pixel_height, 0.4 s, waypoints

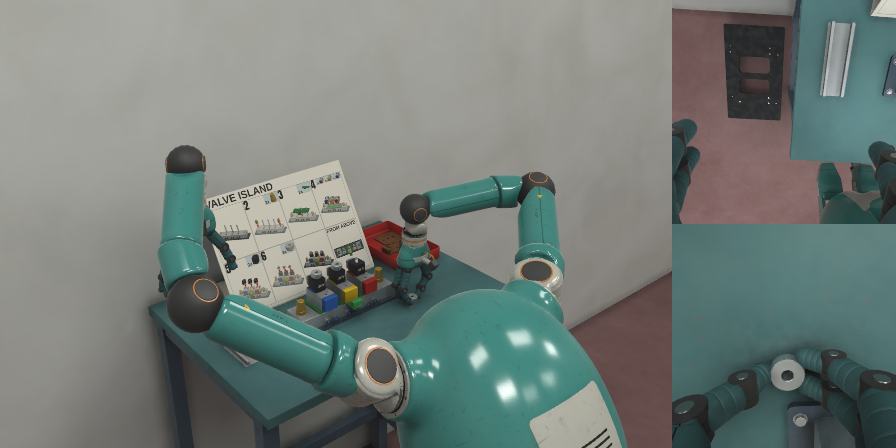R 163 990 1622, 0 100 0, -79 0 -61, 16, tips 0 -16 145, 12 17 146, -12 17 146. L -290 745 1317, 0 100 0, 79 0 61, 126, tips 0 75 145, 12 -74 147, -12 -74 147. Base. Camera 1007, -1 44 90, 100 3 0

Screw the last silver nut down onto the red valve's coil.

R411285042500500500485t500515494i500488496m500488496 B500500500
